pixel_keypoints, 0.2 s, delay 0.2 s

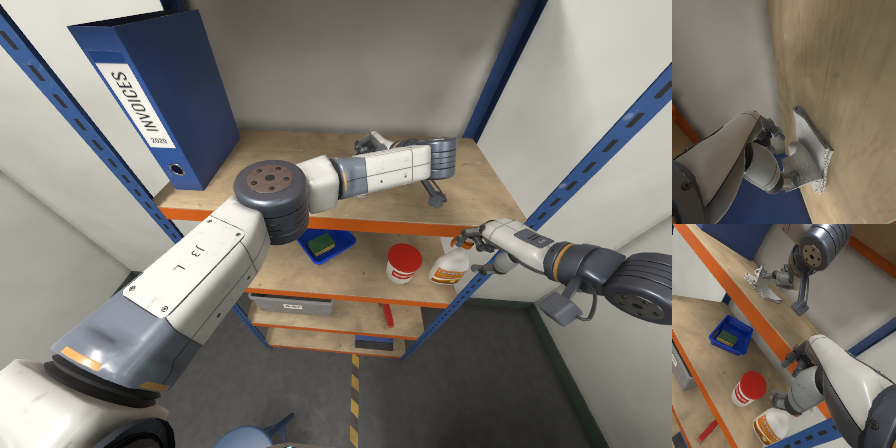R 270 63 455, -14 40 91, -39 -86 32, 25, tips 15 19 124, 15 75 125, 6 43 74, -10 40 66, -21 39 59. L 37 -129 541, -81 21 55, -25 73 -64, 34, tips 15 -13 124, 15 -81 125, 6 -43 73, -10 -40 65, -22 -40 58. Camera 1665, 0 -67 -74

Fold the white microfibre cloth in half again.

R683513500636557502626532498t500500500i500499500m500500500r500500500l501500499 L560352441517414469518397462t500499500i500502500m500499501r500500501l501500501
